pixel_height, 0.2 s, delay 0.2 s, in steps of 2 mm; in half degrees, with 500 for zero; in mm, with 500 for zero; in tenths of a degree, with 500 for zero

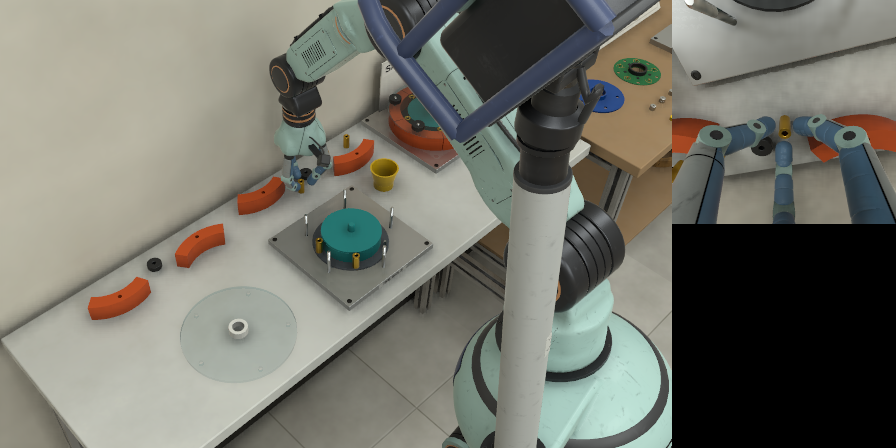R -60 1059 1141, 0 100 0, -100 0 -1, 21, tips 0 -18 147, 16 9 146, -16 9 147. Base. Camera 1932, 0 72 69, 100 -1 0

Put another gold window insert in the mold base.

R300178437500500500490t500505500i496497500m505497500 B500500500
